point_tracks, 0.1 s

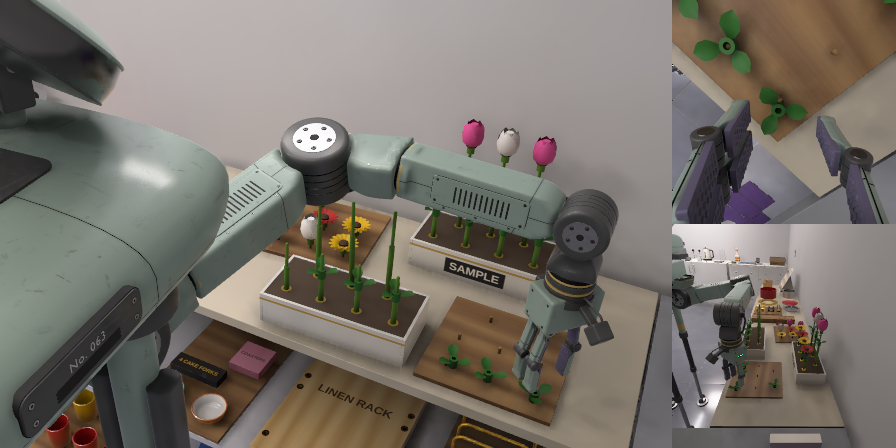R 297 204 1033, -4 83 55, 93 -17 33, 52. Base. Camera 799, 4 -83 -55
0: (561.9, 301.3, 0.966)
1: (522.4, 372.5, 1.021)
2: (564.6, 360.7, 1.044)
base: (0.000, 0.000, 0.000)

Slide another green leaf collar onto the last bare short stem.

0: (561.0, 304.1, 0.969)
1: (521.8, 375.0, 1.024)
2: (563.9, 363.1, 1.047)
